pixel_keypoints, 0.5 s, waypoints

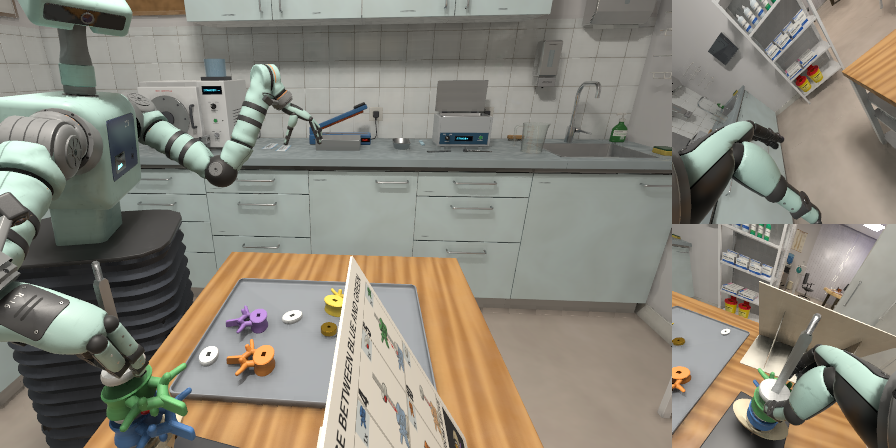R -203 130 359, 12 70 70, 95 13 -29, 16, tips 12 20 104, 13 59 106, 5 36 57. L -100 -247 1146, 1 93 37, -98 8 -17, 81, tips 13 10 103, 18 -89 104, 3 -90 105. Base. Camera 1305, -1 -93 -37

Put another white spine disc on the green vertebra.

R203610514277714504295722517t501503499i501496499m500500500 L464313500 B501501500
